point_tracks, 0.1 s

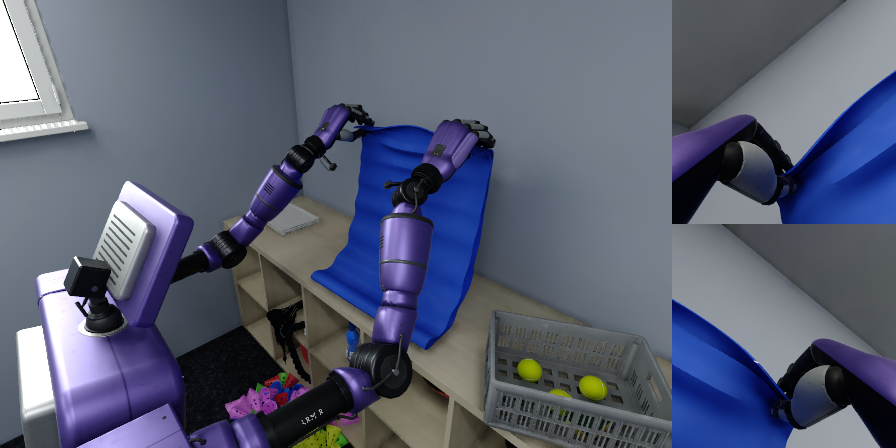R 437 -257 1227, 77 -10 63, 13 -95 -30, 5, tips 27 61 219, 38 93 220, 7 91 220, -22 88 213, -48 92 191. L 129 -409 1574, 77 -10 64, -13 94 31, 4, tips 26 -62 219, 38 -91 221, 7 -93 221, -22 -88 213, -48 -91 192. Camera 1757, -4 -90 -43
0: (449.1, 141.8, 1.151)
1: (469.7, 147.1, 1.231)
2: (471.5, 139.4, 1.224)
3: (0.027, 0.061, 0.219)
4: (0.038, 0.093, 0.220)
5: (0.007, 0.091, 0.220)
6: (-0.022, 0.088, 0.213)
7: (-0.048, 0.092, 0.191)
10: (344.4, 122.0, 1.498)
11: (365.7, 127.0, 1.578)
12: (366.6, 121.0, 1.570)
13: (0.026, -0.062, 0.219)
14: (0.038, -0.091, 0.221)
15: (0.007, -0.093, 0.221)
16: (-0.022, -0.088, 0.213)
17: (-0.048, -0.091, 0.192)

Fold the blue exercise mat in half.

0: (457.7, 146.6, 1.185)
1: (477.6, 150.0, 1.264)
2: (479.0, 143.9, 1.257)
3: (0.029, 0.097, 0.207)
4: (0.036, 0.075, 0.214)
5: (0.008, 0.082, 0.216)
10: (353.4, 126.1, 1.533)
11: (374.0, 129.8, 1.612)
12: (374.7, 124.9, 1.606)
13: (0.029, -0.097, 0.207)
14: (0.035, -0.073, 0.214)
15: (0.008, -0.082, 0.216)
